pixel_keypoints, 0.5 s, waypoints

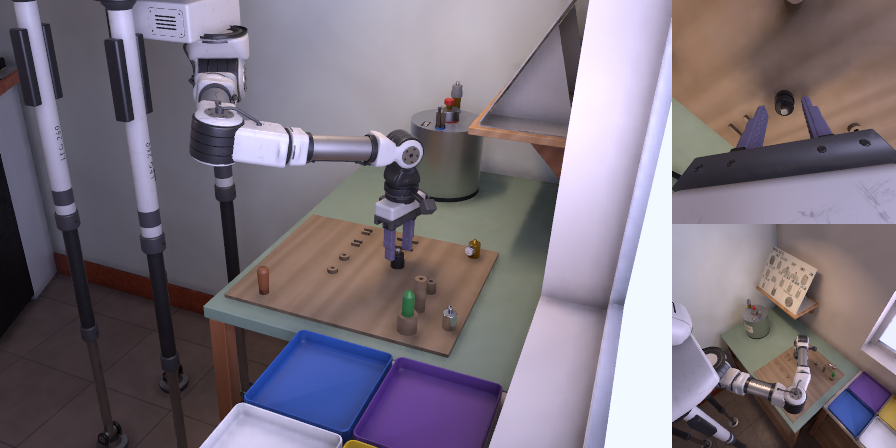R 131 53 1416, 0 89 46, -68 34 -65, 48. Base. Camera 741, 0 -89 -46

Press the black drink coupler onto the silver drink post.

R562471506570539506550557506
